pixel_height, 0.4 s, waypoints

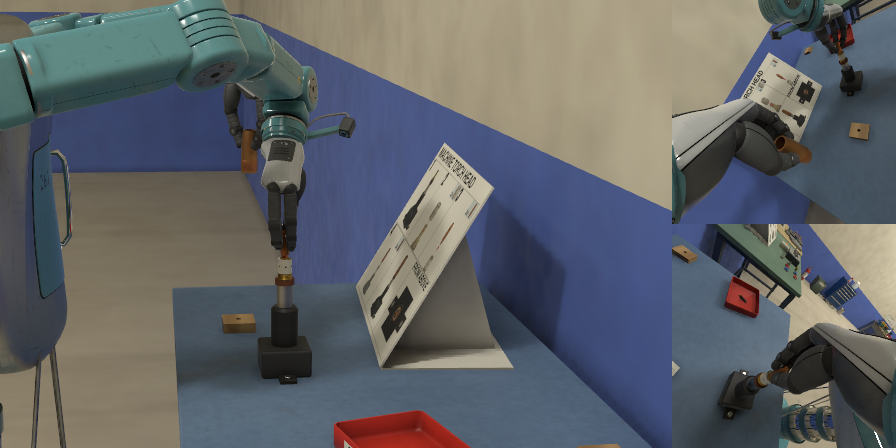R -63 354 1503, 0 100 0, -15 0 -99, 3, tips 15 37 124, 24 54 126, 7 56 124. L -138 266 1832, 0 100 0, -87 0 49, 18, tips 15 -30 124, 24 -63 125, 6 -63 124. Base. Camera 545, 0 22 98, 100 -2 0

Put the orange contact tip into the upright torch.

R284239189500490500502t500499500i500501500m500501500 L249139279500500500485t503475491i498514495m500512495
